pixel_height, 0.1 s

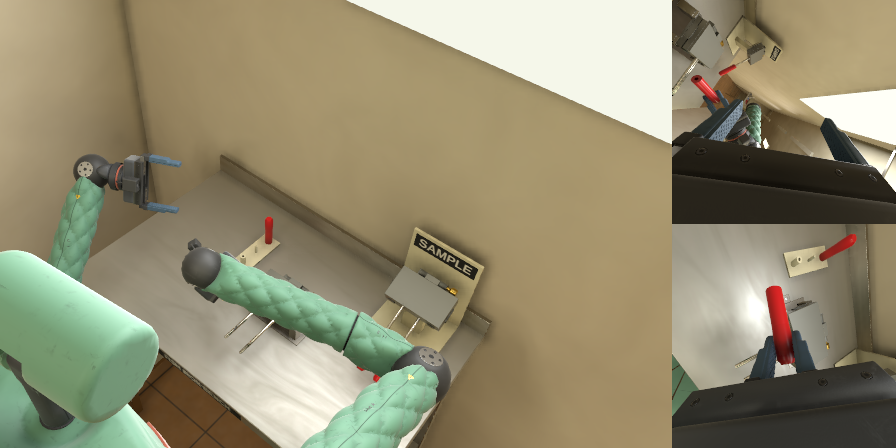R -142 1172 898, 21 85 47, 58 -50 64, 23. L -299 1028 1074, 99 0 -16, 7 -92 39, 110. Camera 1348, 7 72 69, 100 -10 0

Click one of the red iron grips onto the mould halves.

R227294174501527515477 L173186320
